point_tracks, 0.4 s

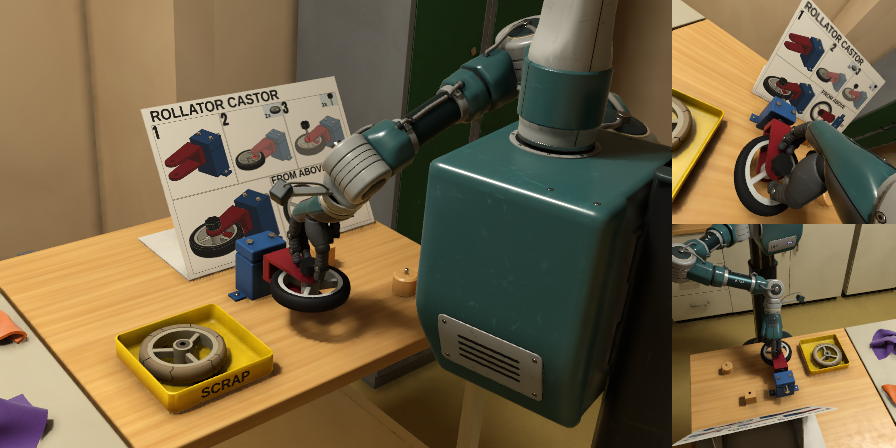R -39 62 1263, -4 90 43, -43 -41 81, 48, tips 15 16 124, 24 78 125, 6 79 125, -10 41 61, -22 39 56. Base. Camera 1538, 5 -90 -44
0: (311.9, 191.5, 1.211)
1: (318.7, 273.8, 1.236)
2: (300.7, 253.9, 1.290)
3: (0.015, 0.016, 0.124)
4: (0.024, 0.078, 0.125)
5: (0.006, 0.079, 0.125)
6: (-0.010, 0.041, 0.061)
7: (-0.022, 0.039, 0.056)
base: (0.000, 0.000, 0.000)

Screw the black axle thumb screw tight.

0: (313.6, 191.5, 1.210)
1: (331.3, 268.1, 1.253)
2: (290.0, 259.0, 1.272)
3: (0.015, 0.015, 0.124)
5: (0.006, 0.078, 0.125)
6: (-0.010, 0.040, 0.066)
7: (-0.021, 0.039, 0.059)
